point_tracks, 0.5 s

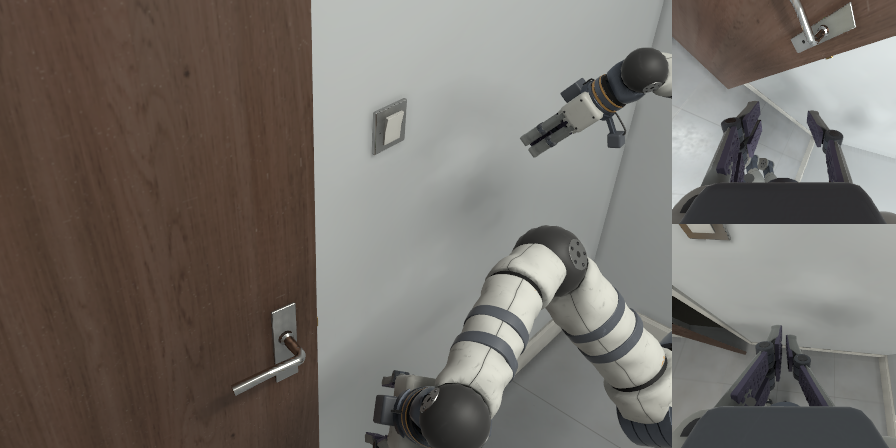R 363 -150 1277, -52 40 75, 63 -42 66, 5. L 68 242 909, -21 22 95, 15 -96 25, 60. Camera 1786, 0 -82 -57
0: (587.6, 106.0, 1.186)
1: (532.0, 142.9, 1.268)
2: (538.1, 138.2, 1.285)
10: (417.4, 414.1, 0.795)
11: (391.5, 378.8, 0.919)
12: (383.5, 442.1, 0.899)

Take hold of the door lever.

0: (548.5, 122.7, 1.159)
1: (481.1, 133.8, 1.231)
2: (486.0, 129.8, 1.245)
10: (367.6, 433.7, 0.864)
11: (315.5, 373.6, 0.957)
12: (321.8, 427.2, 0.973)
